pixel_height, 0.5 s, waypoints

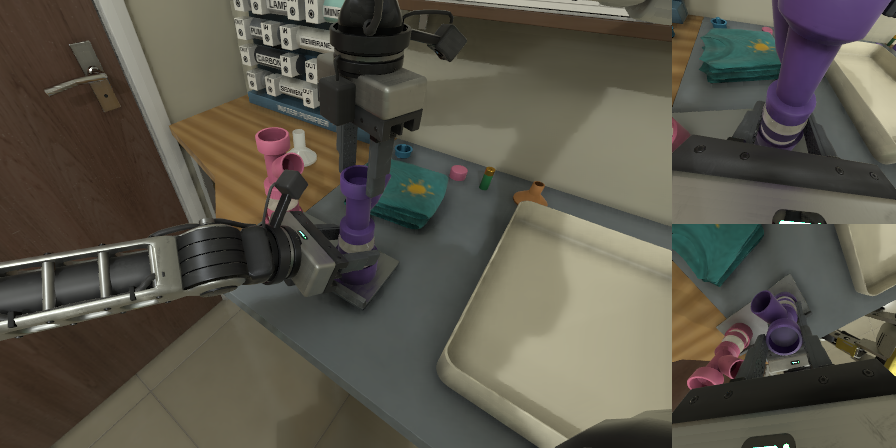R 30 210 312, 0 100 1, 55 1 -83, 45. L 30 332 311, 74 44 51, 57 0 -82, 52. Base. Head -21 43. Camera 394, 0 68 73, 100 0 0

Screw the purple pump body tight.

R360174182500617501489 L356244062500500500490 B500500500
